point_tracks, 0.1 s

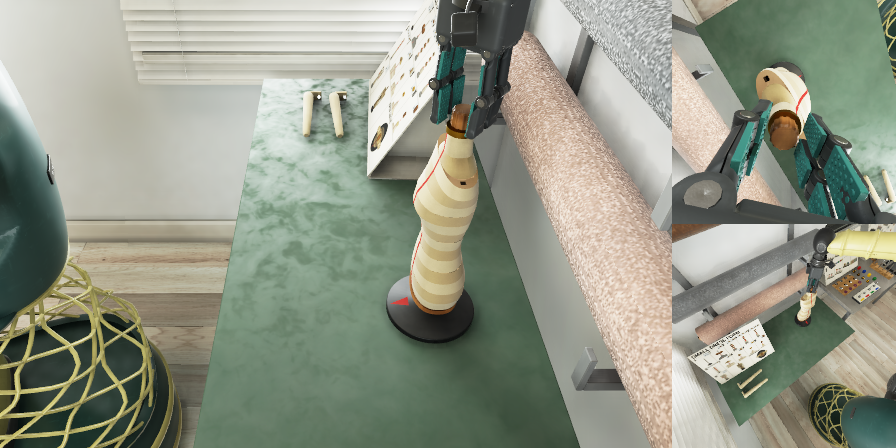R 153 -136 663, 0 74 67, -74 -45 50, 36. Base. Camera 698, 1 -75 -66
0: (481.7, 7.3, 0.583)
1: (484.6, 117.1, 0.649)
2: (444.0, 100.3, 0.677)
base: (0.000, 0.000, 0.000)

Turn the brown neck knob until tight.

0: (481.5, 6.9, 0.583)
1: (485.2, 117.1, 0.648)
2: (442.9, 99.7, 0.678)
